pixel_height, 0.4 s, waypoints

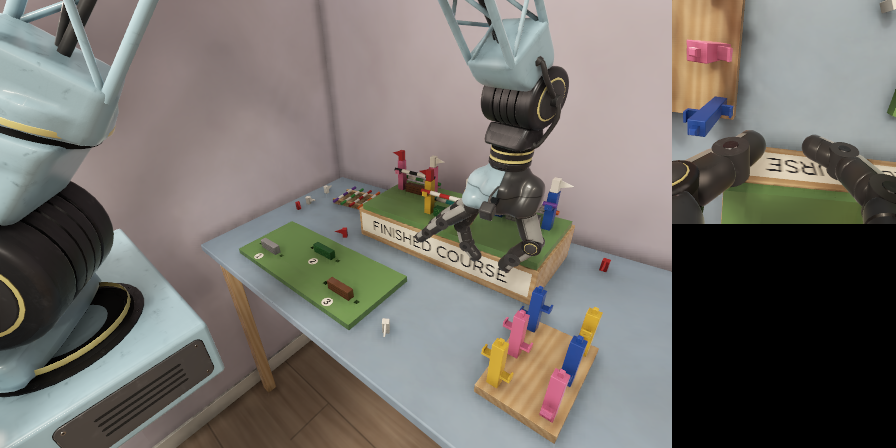R 237 388 507, -4 100 3, -76 -5 64, 30, tips 0 -28 176, 30 124 157, 0 26 178, -30 125 157. Base. Camera 544, -6 50 87, 99 12 0

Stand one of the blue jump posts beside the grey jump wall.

R545268158500515499499t500500500i500500500m500501500r500500500 B500500500
